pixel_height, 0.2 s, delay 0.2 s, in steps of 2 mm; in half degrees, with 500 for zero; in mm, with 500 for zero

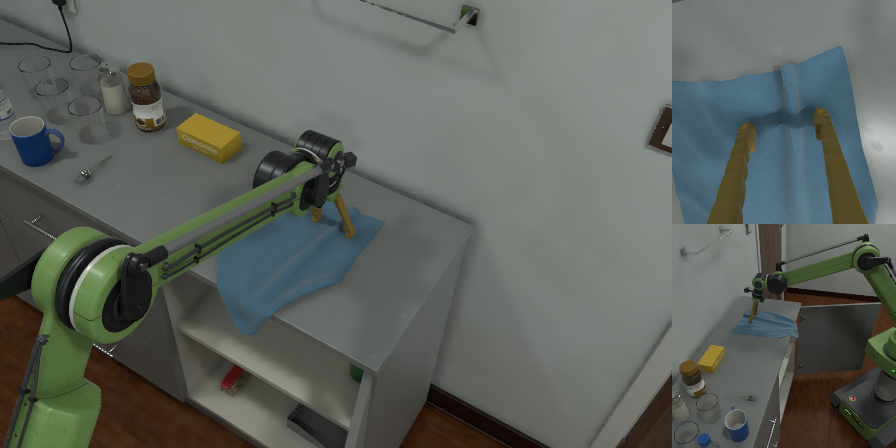R 28 1076 1036, 14 97 22, 85 0 -53, 72. Camera 1893, 2 72 69, 100 -3 0

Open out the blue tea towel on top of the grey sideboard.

R332224407503500498522
